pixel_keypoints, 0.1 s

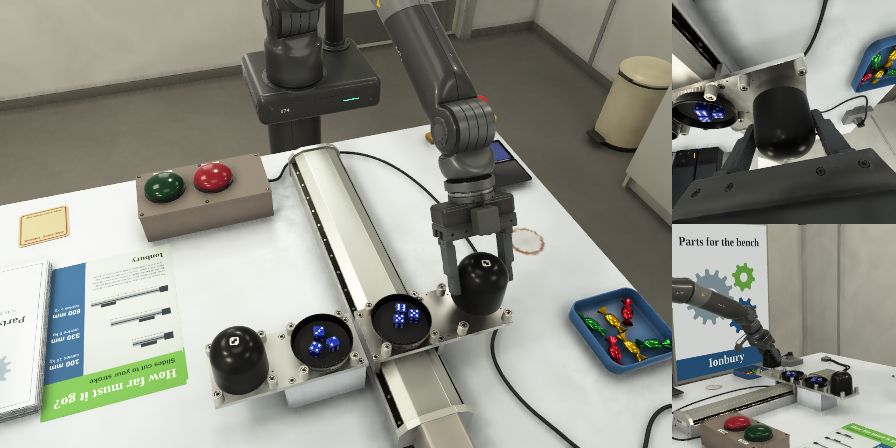R 213 81 782, 17 96 21, 95 -21 21, 75. Camera 757, 0 -70 -72

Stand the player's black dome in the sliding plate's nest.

R631469508615596509665576506
